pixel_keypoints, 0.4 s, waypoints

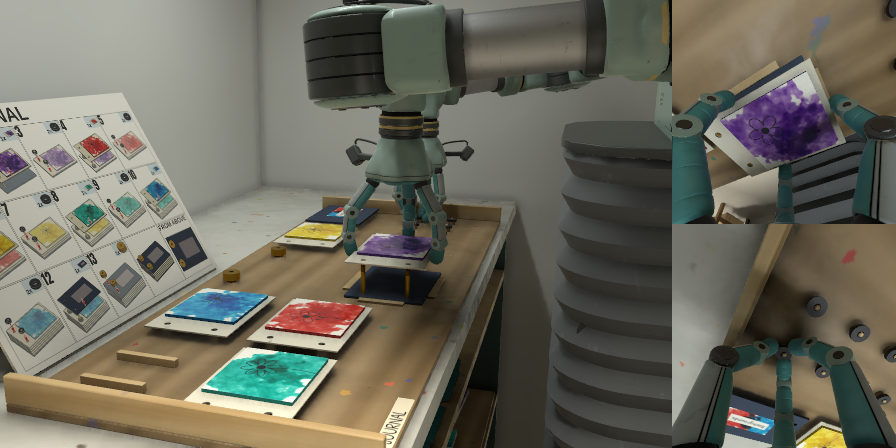R 161 -17 1378, 0 97 23, -32 22 -92, 14, tips 0 -16 146, 13 7 146, -13 7 146. L 87 28 1007, 0 97 23, 31 -22 92, 112, tips 0 61 148, 58 -31 147, -58 -31 147. Base. Camera 325, 0 -97 -23

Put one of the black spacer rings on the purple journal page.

R585391500584483495582487505t500504498i494497497m506496497 L563409502570521496551553509t500497500i483504501m518503501 B500500500
